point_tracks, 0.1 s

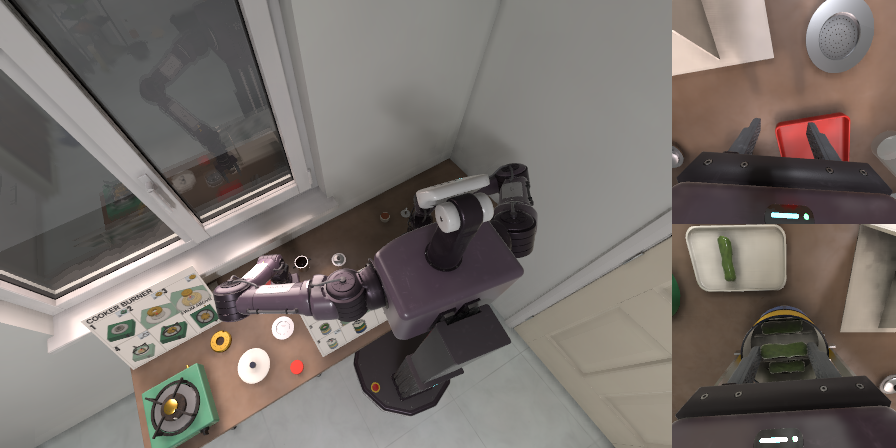R 334 94 1346, 8 51 85, -84 50 -22, 67. L -191 288 1341, 9 51 85, -97 25 -5, 66. Base. Camera 2118, -8 -51 -85
0: (417.1, 231.3, 1.243)
1: (421.1, 239.9, 1.355)
2: (405.3, 250.4, 1.336)
10: (283.6, 280.5, 1.238)
11: (280.2, 293.2, 1.339)
12: (299.8, 288.0, 1.343)
base: (0.000, 0.000, 0.000)

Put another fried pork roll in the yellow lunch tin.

0: (416.4, 233.8, 1.261)
1: (420.2, 242.2, 1.373)
2: (405.0, 252.4, 1.354)
10: (283.6, 280.5, 1.238)
11: (280.2, 293.2, 1.339)
12: (299.8, 287.9, 1.343)
